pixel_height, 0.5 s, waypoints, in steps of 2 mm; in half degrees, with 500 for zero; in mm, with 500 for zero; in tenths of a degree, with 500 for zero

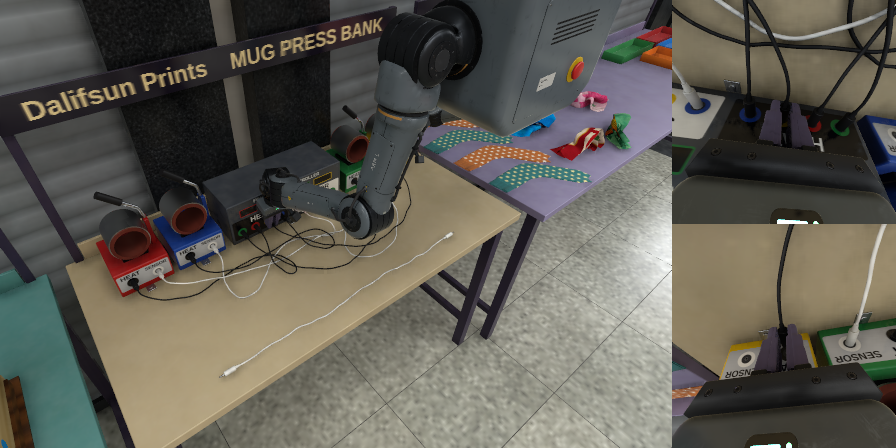R 225 881 1307, -16 97 20, -80 0 -61, 13. L -202 879 1006, -20 95 26, -80 0 -61, 13. Base. Camera 1730, 0 66 75, 100 0 0

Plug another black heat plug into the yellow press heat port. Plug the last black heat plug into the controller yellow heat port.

R395167425500500500487 L270219426502500502487 B500500500
